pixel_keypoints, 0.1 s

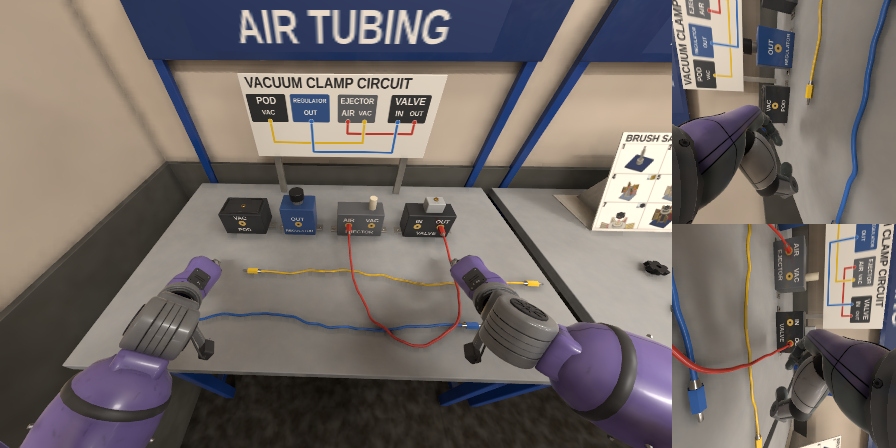R 323 130 511, 67 23 70, -42 -67 62, 18, tips 17 24 107, 17 70 108, 6 43 74, -10 40 66. L -326 135 515, -68 27 68, -36 69 -63, 18, tips 17 -24 106, 17 -70 108, 7 -44 74, -10 -41 66. Base. Head 2 45. Camera 542, 0 -70 -71

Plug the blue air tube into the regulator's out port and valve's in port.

R623588502648614480634587493t500500500m500500500r499500500 L358587509337610498346592492t501500501i501500500m500500500r500500500 B500500500
